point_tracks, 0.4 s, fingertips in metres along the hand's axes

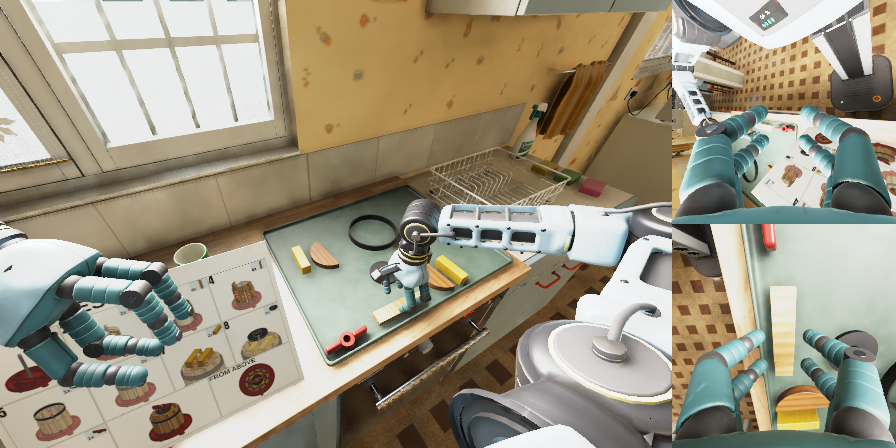R 153 167 625, 0 77 64, -46 -57 68, 39, tips 19 -27 131, 19 28 131, -19 27 131, -19 -27 131. L -175 113 260, 73 59 34, -64 76 7, 34, tips 19 25 131, 19 -25 131, -19 -25 131, -19 25 131. Base. Head -34 40. Camera 1507, 0 -77 -64
0: (409.8, 259.4, 0.549)
1: (408.5, 304.1, 0.605)
2: (392.9, 285.2, 0.645)
3 thumb: (0.019, -0.027, 0.131)
4 index: (0.019, 0.028, 0.131)
5 middle: (-0.019, 0.027, 0.131)
6 ring: (-0.019, -0.027, 0.131)
10: (13.9, 274.5, 0.219)
11: (138.9, 358.5, 0.262)
12: (171.6, 318.4, 0.258)
13 thumb: (0.019, 0.025, 0.131)
14 index: (0.019, -0.025, 0.131)
15 middle: (-0.019, -0.025, 0.131)
16 ring: (-0.019, 0.025, 0.131)
base: (0.000, 0.000, 0.000)
head: (-0.589, 0.693)

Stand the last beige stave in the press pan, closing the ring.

0: (406.1, 270.9, 0.577)
1: (405.2, 312.5, 0.634)
2: (390.3, 293.7, 0.674)
5 middle: (-0.019, 0.027, 0.132)
10: (14.0, 274.4, 0.219)
11: (138.8, 358.5, 0.263)
12: (171.7, 318.2, 0.259)
13 thumb: (0.019, 0.024, 0.131)
14 index: (0.019, -0.026, 0.131)
15 middle: (-0.019, -0.026, 0.131)
16 ring: (-0.019, 0.024, 0.131)
